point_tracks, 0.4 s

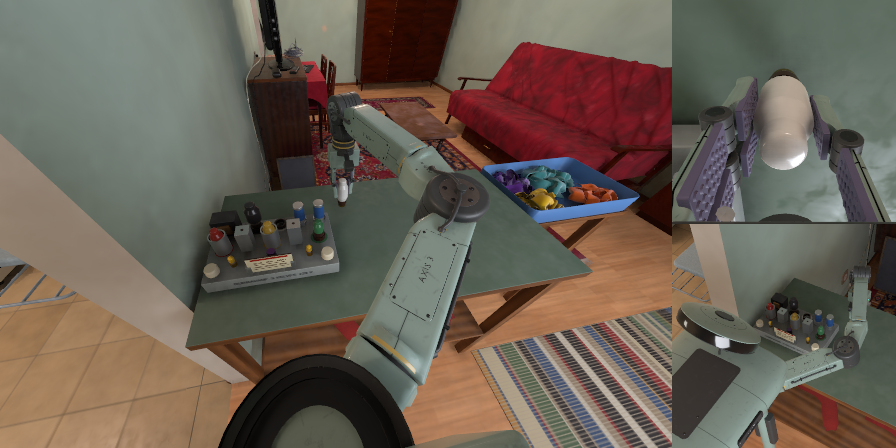R 21 -115 735, 0 70 71, 98 -13 13, 36. Base. Camera 529, 0 -70 -71
0: (342.2, 154.1, 0.649)
1: (333.0, 188.7, 0.731)
2: (349.7, 186.9, 0.738)
base: (0.000, 0.000, 0.000)

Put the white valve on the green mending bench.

0: (342.1, 159.4, 0.661)
1: (334.3, 192.7, 0.743)
2: (348.2, 191.1, 0.750)
